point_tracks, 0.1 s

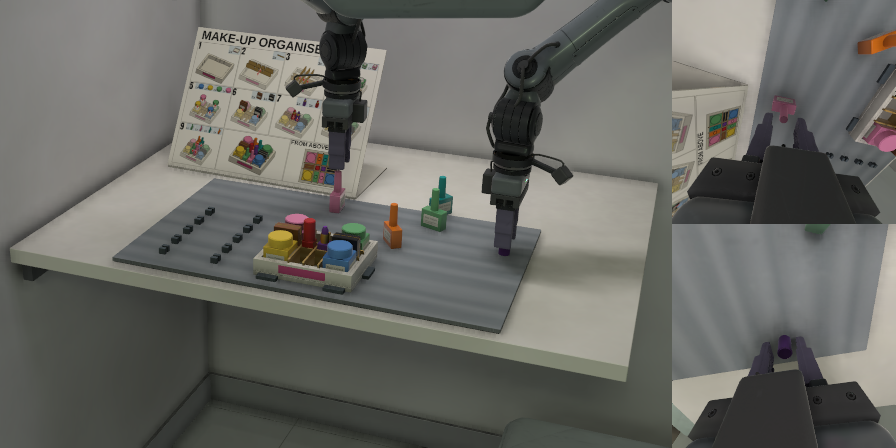R 292 21 1779, -3 92 40, 33 -37 87, 34. L 7 -121 1915, -3 92 40, -24 38 -90, 32. Base. Camera 767, 3 -92 -40
0: (510.9, 170.1, 1.731)
1: (501.4, 241.3, 1.756)
2: (507.3, 229.3, 1.803)
10: (340.5, 95.5, 1.867)
11: (335.2, 162.6, 1.891)
12: (341.7, 153.5, 1.938)
base: (0.000, 0.000, 0.000)

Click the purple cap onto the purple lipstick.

0: (510.3, 172.9, 1.733)
1: (500.7, 243.9, 1.758)
2: (506.6, 231.8, 1.805)
10: (340.7, 95.7, 1.867)
11: (335.4, 162.8, 1.891)
12: (342.0, 153.7, 1.938)
